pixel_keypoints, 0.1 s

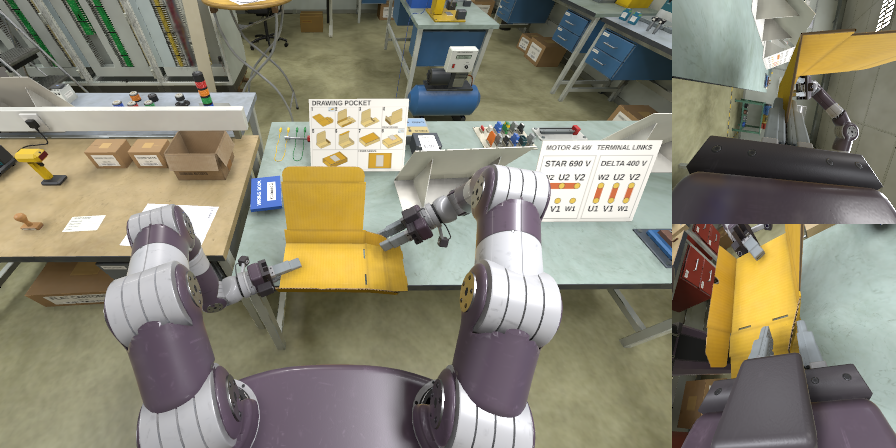R 134 44 774, -82 46 34, -1 -61 79, 37. L -109 114 772, 91 -32 26, 0 -64 -77, 7. Base. Head 0 50. Camera 828, 0 -64 -77

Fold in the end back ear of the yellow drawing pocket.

R586499476547540480544522473 L417584499459557504460563496 B500500500 E500500
